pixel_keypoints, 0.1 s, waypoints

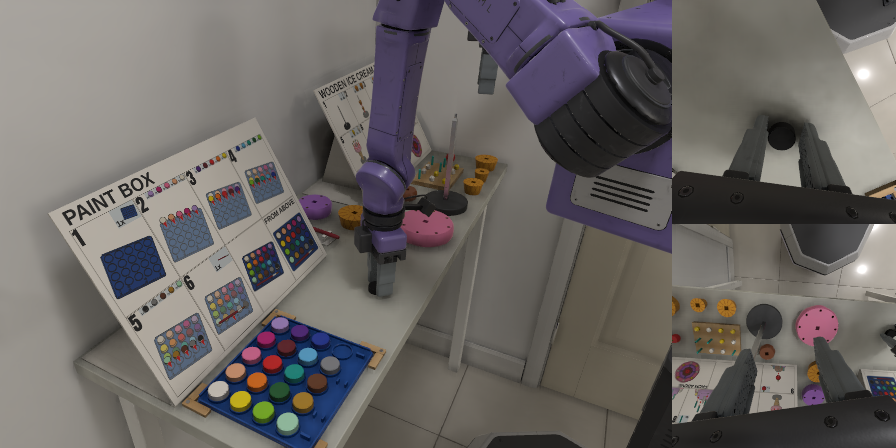R 292 -274 962, 0 87 50, -23 49 -84, 60. L 79 104 889, 0 86 50, 28 48 -83, 34. Base. Camera 1335, 0 -87 -50

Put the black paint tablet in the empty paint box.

R658191500647282500648297500 L546499500547595505538574495 B501500500
